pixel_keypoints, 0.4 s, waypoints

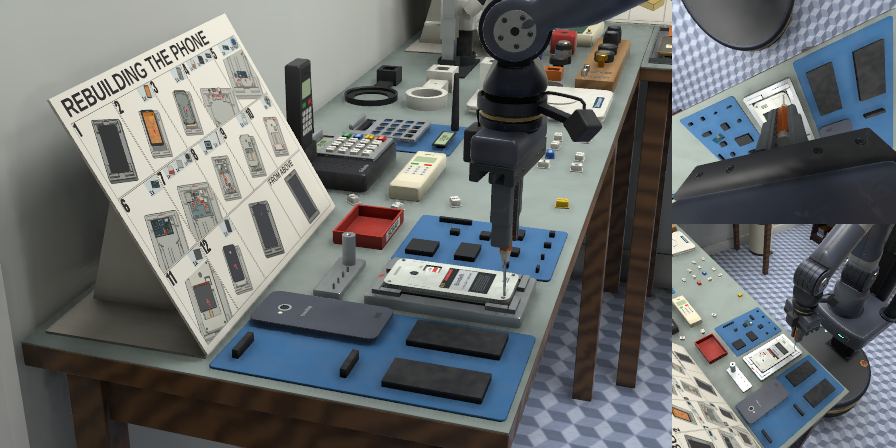R 180 9 1088, 2 92 39, -46 36 -81, 13. Base. Camera 537, -2 -92 -39

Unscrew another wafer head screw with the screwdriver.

R673348501677507491659510512 B500500500
